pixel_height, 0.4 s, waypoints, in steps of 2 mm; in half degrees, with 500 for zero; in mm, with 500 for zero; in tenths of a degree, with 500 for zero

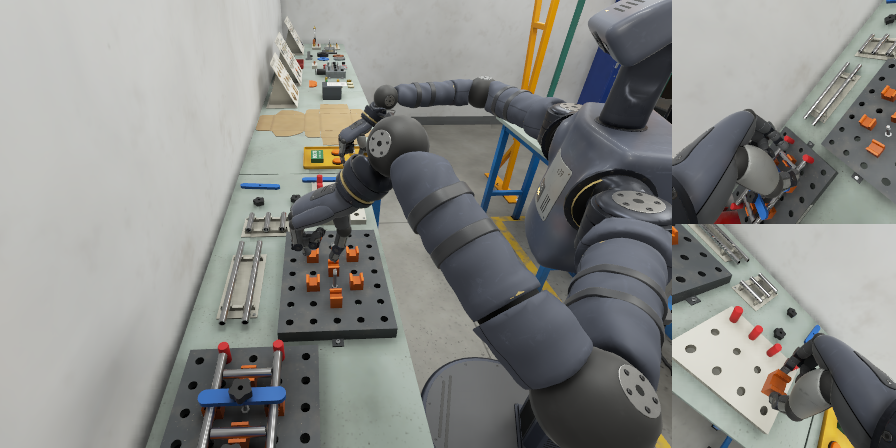R 54 516 1096, 0 100 1, -97 0 -23, 13, tips 15 27 124, 15 66 125, 7 44 66, -10 40 58, -21 39 53. L -21 369 457, 0 100 0, 95 0 -30, 17, tips 15 -25 125, 15 -69 125, 7 -43 75, -10 -40 66, -22 -39 60. Base. Camera 1504, 1 57 82, 100 -1 0

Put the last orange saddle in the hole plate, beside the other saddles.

R346169496500465500487t501515496i502485496m500501497r500501498l500501499 L319250568500500500499t500500500i500500500m500500500r500500501l500500500
